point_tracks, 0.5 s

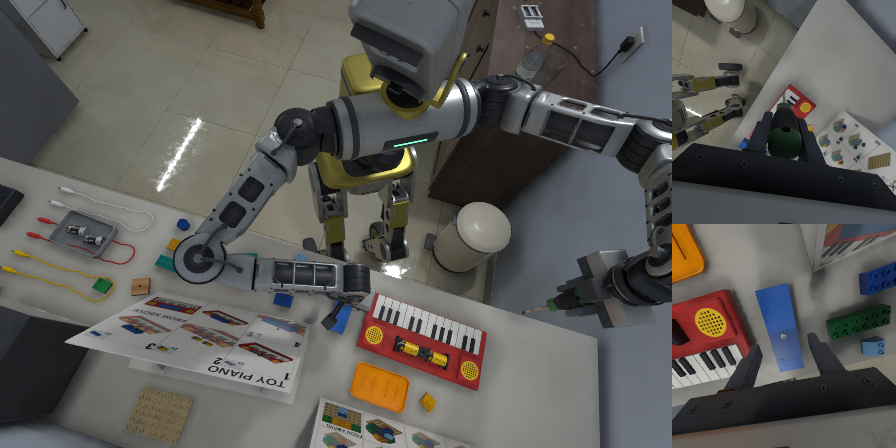R 25 196 858, -6 40 92, -93 -35 9, 64. L 423 137 606, -6 39 92, 9 92 -39, 32. Base. Camera 937, 6 -40 -92
0: (349.3, 289.7, 0.749)
1: (360.2, 306.1, 0.855)
2: (329.4, 293.7, 0.862)
10: (626.1, 284.0, 0.496)
11: (574.8, 314.0, 0.596)
12: (564.3, 284.7, 0.616)
base: (0.000, 0.000, 0.000)

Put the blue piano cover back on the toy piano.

0: (348.9, 289.9, 0.750)
1: (360.2, 306.5, 0.856)
2: (328.8, 293.7, 0.864)
10: (626.0, 283.9, 0.496)
11: (573.8, 311.1, 0.597)
12: (565.2, 287.4, 0.614)
